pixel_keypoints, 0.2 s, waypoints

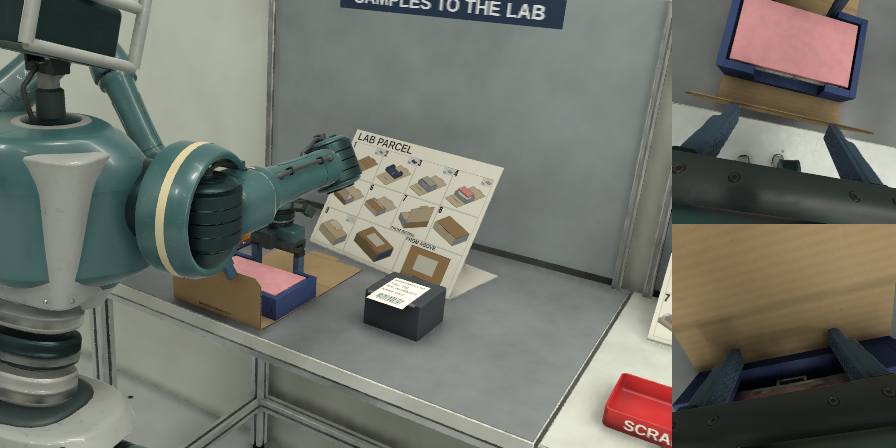R -127 111 1570, -6 94 34, 84 23 -49, 95. L -238 77 1367, 23 69 69, 84 21 -49, 95. Base. Camera 665, 6 -94 -34

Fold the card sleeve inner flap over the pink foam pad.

R442502501418568502463590500 L350496502396573502351550502 B500500500
